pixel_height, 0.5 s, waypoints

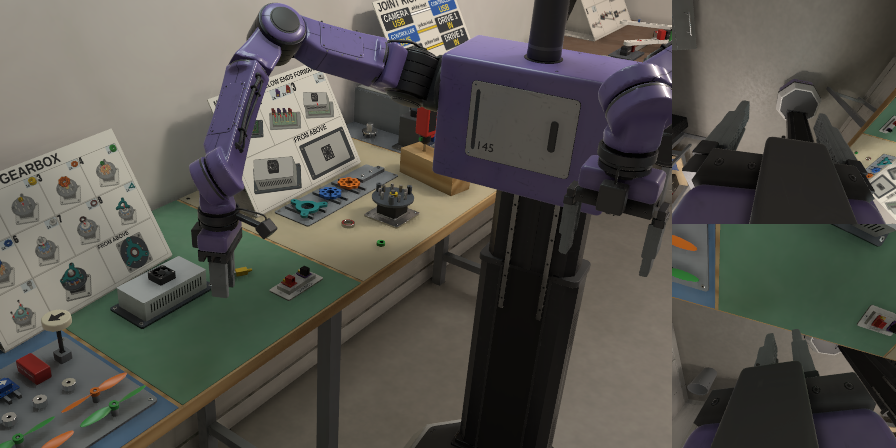R -182 752 1149, 0 100 0, 18 0 98, 24. L 366 521 890, 0 100 0, -85 0 53, 94. Base. Camera 895, 1 48 88, 100 -2 0

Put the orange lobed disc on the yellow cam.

R222284143 L604252373 B448508321
